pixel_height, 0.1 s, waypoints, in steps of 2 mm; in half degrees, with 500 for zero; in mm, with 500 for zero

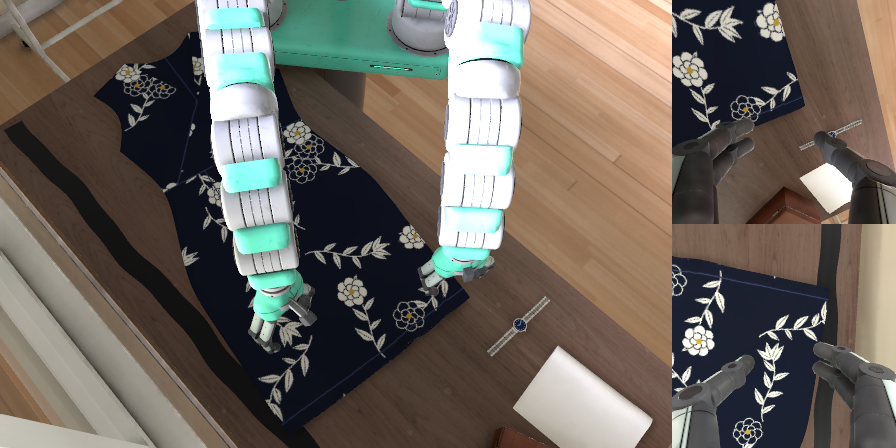R -71 979 256, 7 97 -22, -67 -12 -73, 64, tips 0 -41 146, 12 40 147, -12 40 147. L 231 966 341, 11 99 0, 97 -11 22, 65, tips 0 42 146, 12 -41 147, -12 -41 147. Camera 1878, 1 91 42, 100 -2 0

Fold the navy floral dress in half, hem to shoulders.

R345350431497556484501t500500500i500500500m500500500 L464281445508567497501t500500500i500500500m500500500
